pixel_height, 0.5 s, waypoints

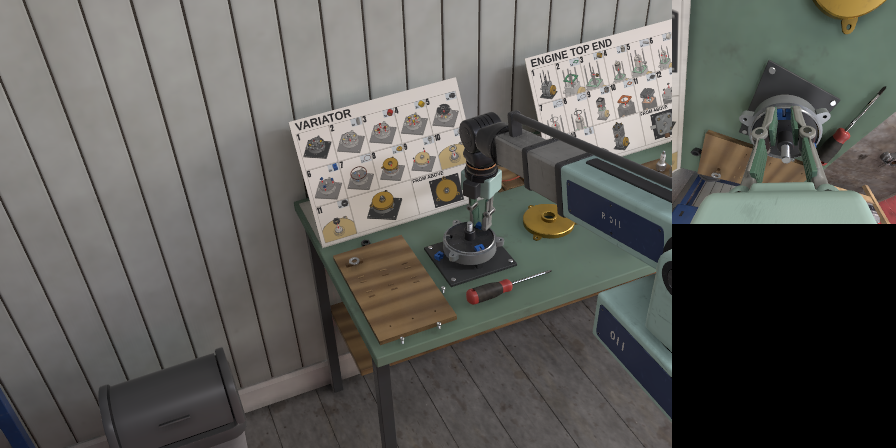R 208 1055 1314, 0 100 0, 76 0 -65, 17. Base. Camera 1120, -7 62 78, 99 11 0

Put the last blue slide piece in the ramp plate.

R480219065499500500515 B500500500
